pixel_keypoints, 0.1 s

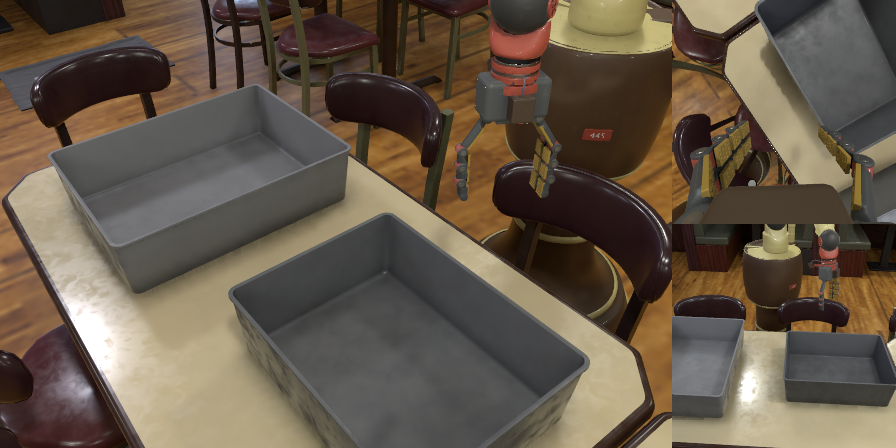R 252 -55 959, 4 83 55, -99 10 -7, 106. Camera 1550, -3 -78 -62

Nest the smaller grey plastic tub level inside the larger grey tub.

R663359489683464488631479478
